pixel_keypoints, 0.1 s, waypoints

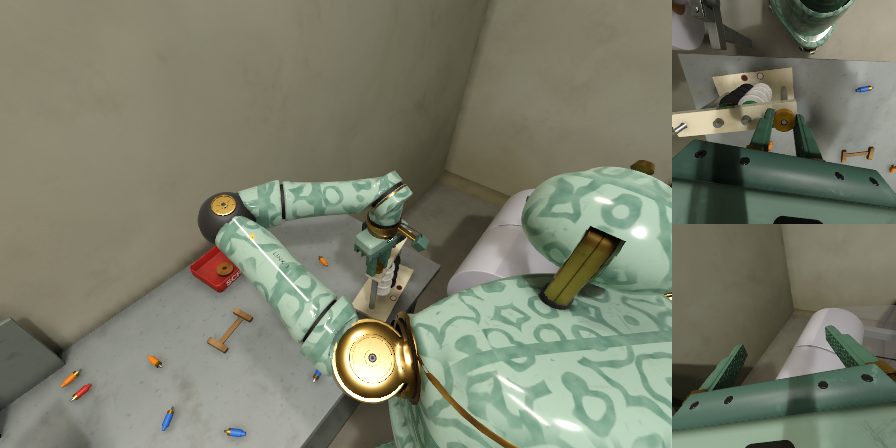R 579 -59 914, 10 -40 91, 99 6 -9, 110. L 94 97 786, -1 73 69, -77 43 -47, 28. Base. Camera 1594, 1 -72 -69

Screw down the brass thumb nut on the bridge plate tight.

R739492501690464500741467500 L545505500535559515544561485 B500500500
